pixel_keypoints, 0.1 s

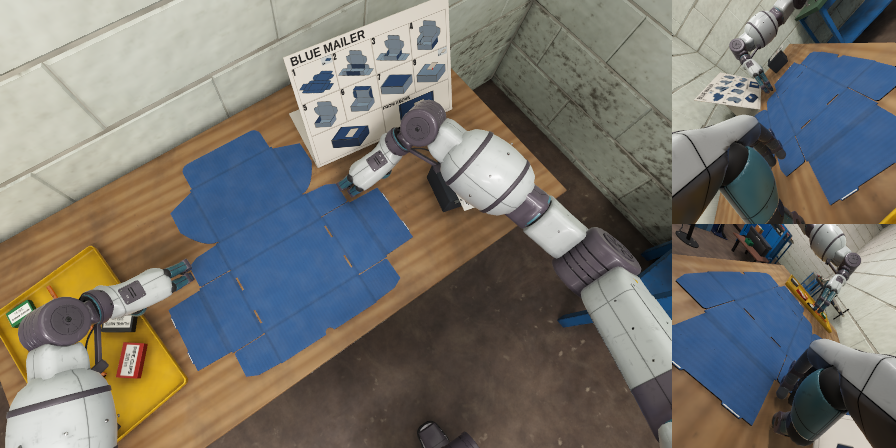R 62 -104 1044, -17 14 97, -83 52 -22, 20, tips 22 38 153, 30 78 155, 6 79 154. L -384 146 909, -11 10 99, -83 54 -14, 84, tips 22 -5 153, 29 -110 154, 6 -108 154. Base. Camera 978, 0 -33 -94

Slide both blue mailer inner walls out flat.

R535420501530432502516445500t500500500i500500500m500500500 L313602508313613508349579506t500491500i500507500m500506500 B500500500
